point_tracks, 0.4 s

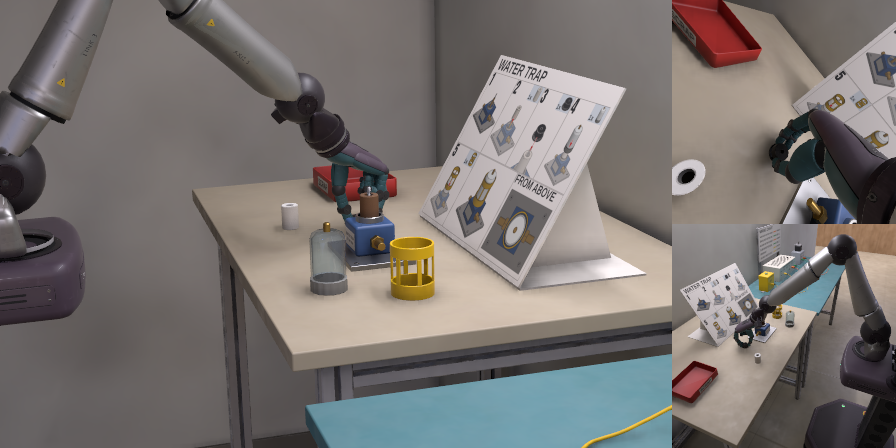R 36 -14 1829, 3 97 26, 82 -17 54, 19, tips 15 29 124, 23 63 126, 6 63 125, -10 43 56, -22 42 51. Base. Camera 494, -3 -96 -26
0: (355.4, 141.9, 1.798)
1: (347.5, 216.2, 1.818)
2: (367.1, 212.2, 1.840)
3: (0.015, 0.029, 0.124)
4: (0.023, 0.063, 0.126)
5: (0.006, 0.063, 0.125)
6: (-0.010, 0.043, 0.056)
7: (-0.022, 0.042, 0.051)
base: (0.000, 0.000, 0.000)

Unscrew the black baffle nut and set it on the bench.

0: (355.0, 144.5, 1.798)
1: (351.0, 218.0, 1.823)
2: (362.9, 215.6, 1.836)
3: (0.016, 0.050, 0.117)
4: (0.022, 0.049, 0.121)
5: (0.007, 0.055, 0.121)
6: (-0.011, 0.042, 0.056)
7: (-0.021, 0.041, 0.051)
